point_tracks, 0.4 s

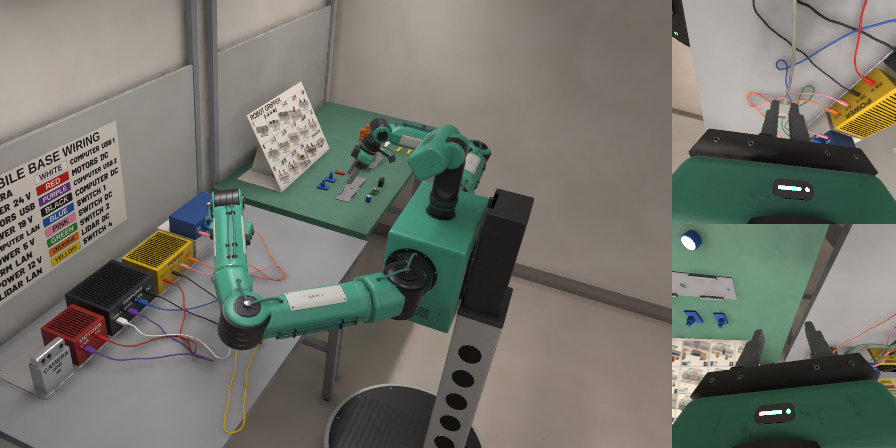R 53 -176 2175, -49 73 48, -5 53 -85, 60. L -286 81 1673, -4 65 76, -99 -15 8, 15. Base. Camera 1178, 9 -84 -53
0: (366.3, 149.3, 2.117)
1: (349.8, 170.1, 2.209)
2: (349.2, 180.1, 2.141)
10: (229.8, 224.1, 1.581)
11: (227.7, 250.7, 1.674)
12: (239.9, 252.6, 1.671)
base: (0.000, 0.000, 0.000)

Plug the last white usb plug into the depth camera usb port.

0: (366.3, 149.4, 2.117)
1: (349.8, 170.1, 2.209)
2: (349.2, 180.2, 2.141)
10: (201.7, 230.4, 1.504)
11: (200.0, 258.4, 1.594)
12: (207.6, 258.4, 1.597)
